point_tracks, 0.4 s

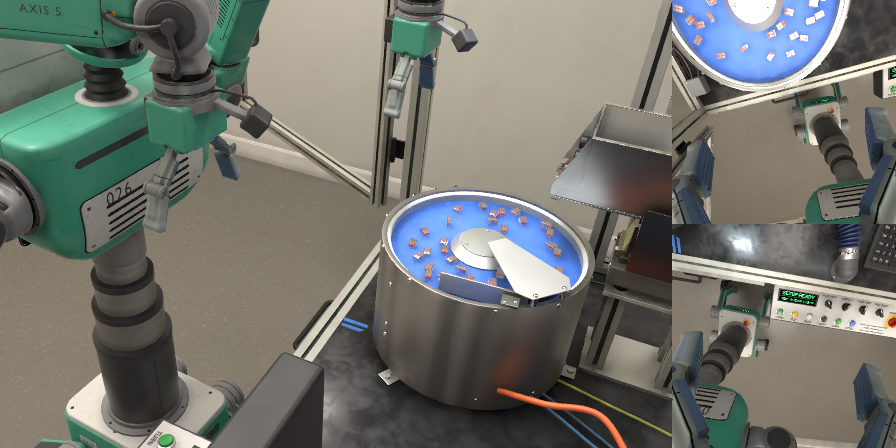R -163 -26 771, -4 83 55, -48 47 -74, 116. L 115 -189 1026, -4 83 55, -48 47 -74, 116. Base. Camera 651, 4 -83 -56
0: (185.9, 104.8, 0.704)
1: (229.9, 176.5, 0.821)
2: (154.9, 228.8, 0.720)
10: (417.5, 23.4, 0.959)
11: (390.8, 116.3, 0.975)
12: (425.9, 86.9, 1.076)
base: (0.000, 0.000, 0.000)

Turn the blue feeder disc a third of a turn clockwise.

0: (182.8, 108.5, 0.700)
1: (227.7, 179.7, 0.817)
2: (151.9, 233.1, 0.716)
10: (416.1, 24.5, 0.954)
11: (389.3, 117.9, 0.971)
12: (424.8, 87.9, 1.071)
base: (0.000, -0.002, 0.000)
